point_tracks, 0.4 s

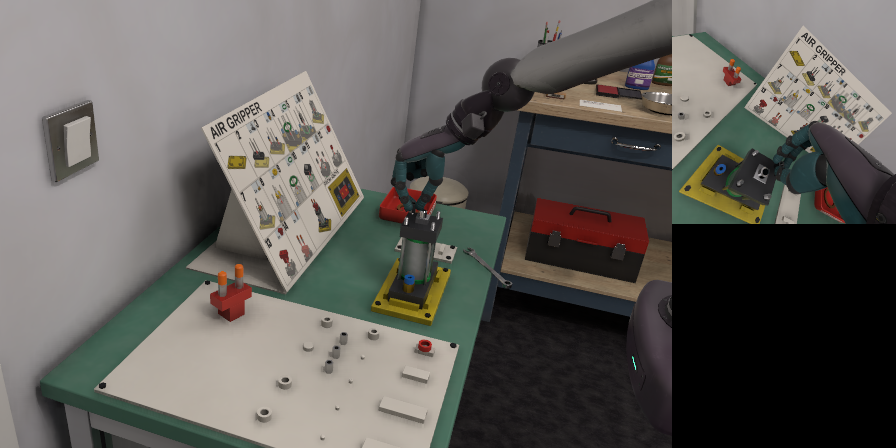R 129 -36 1044, -5 89 45, -93 -21 30, 0, tips 14 39 124, 24 55 126, 6 54 125, -10 43 56, -22 42 51. Base. Camera 588, 6 -89 -46
0: (422.4, 131.0, 0.990)
1: (419.9, 202.4, 1.041)
2: (407.9, 199.9, 1.047)
3: (0.014, 0.039, 0.124)
4: (0.024, 0.055, 0.126)
5: (0.006, 0.054, 0.125)
6: (-0.010, 0.043, 0.056)
7: (-0.022, 0.042, 0.051)
base: (0.000, 0.000, 0.000)

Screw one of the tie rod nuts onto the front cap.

0: (422.3, 130.8, 0.989)
1: (418.2, 203.1, 1.037)
2: (408.5, 199.0, 1.049)
3: (0.015, 0.049, 0.121)
4: (0.023, 0.050, 0.124)
5: (0.006, 0.050, 0.123)
7: (-0.021, 0.041, 0.052)
